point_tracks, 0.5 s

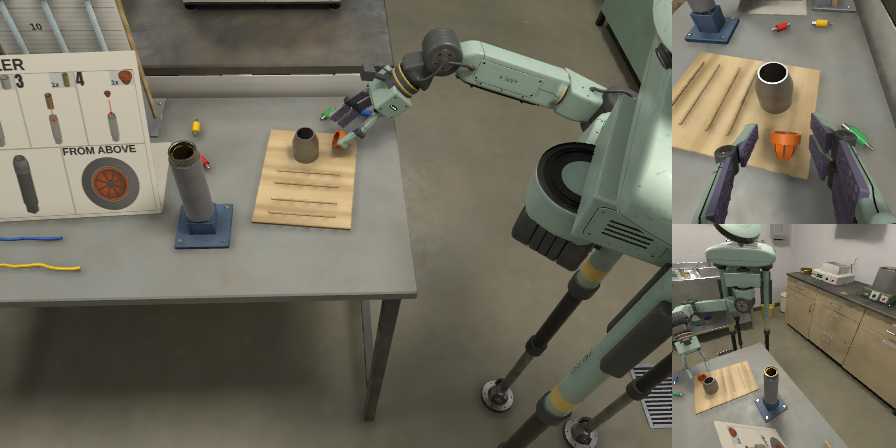R 17 -195 1138, -72 49 49, -14 -80 59, 57. Base. Camera 859, 1 -59 -81
0: (388.1, 92.2, 1.079)
1: (345.9, 141.0, 1.115)
2: (340.4, 114.7, 1.161)
base: (0.000, 0.000, 0.000)

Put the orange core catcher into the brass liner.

0: (371.0, 74.9, 1.039)
1: (346.0, 133.6, 1.101)
2: (342.2, 107.2, 1.147)
